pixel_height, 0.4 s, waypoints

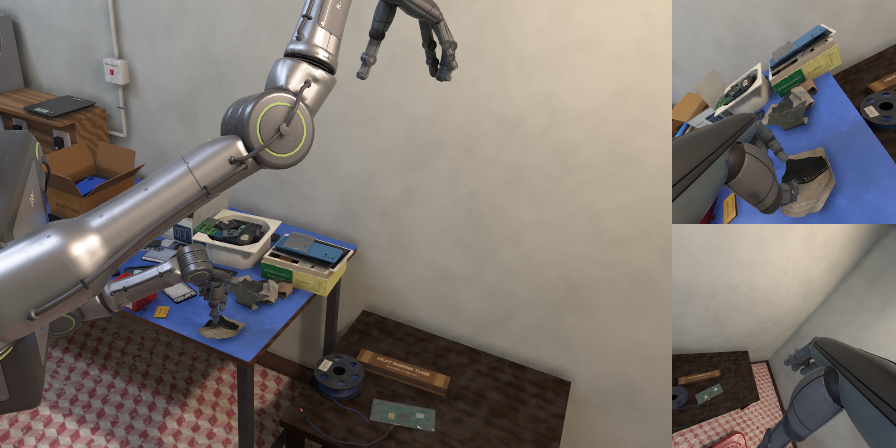R 126 236 982, 0 100 0, 95 0 32, 114, tips 18 -13 147, 25 124 148, 5 125 149, -15 125 145, -33 123 122. L -256 997 1278, -1 100 -3, -15 -3 -99, 19, tips 18 -30 148, 18 -82 150, 8 -52 88, -12 -47 78, -25 -46 71. Camera 1054, 3 48 88, 100 -7 0

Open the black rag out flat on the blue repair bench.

R400069818500500500500 L225312055500500500501t500501500i500500500m500500500r500500500l500500500
